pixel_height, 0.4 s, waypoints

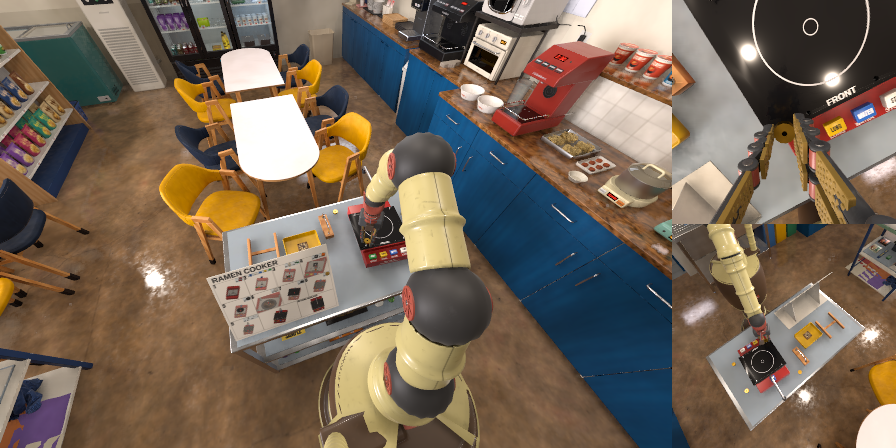R 139 887 579, 0 100 0, 98 0 -22, 24. Base. Head -19 53. Camera 1014, 0 80 60, 100 0 0

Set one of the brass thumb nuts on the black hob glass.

R366241108500500500491 B500500500
